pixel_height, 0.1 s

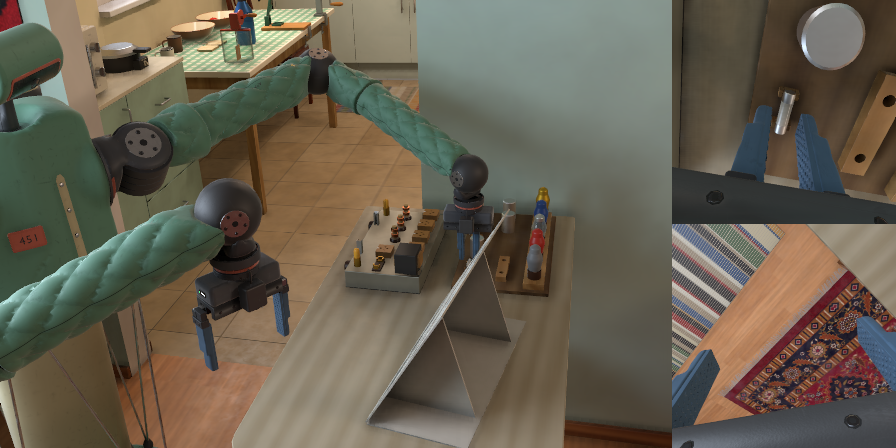R -175 643 944, 0 100 0, 79 0 62, 110. L 246 922 1667, 0 100 0, 96 0 -28, 21. Base. Camera 972, -3 44 90, 100 8 0

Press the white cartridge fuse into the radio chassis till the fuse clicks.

R247342330500500500500 L468260032500500500500 B500500500
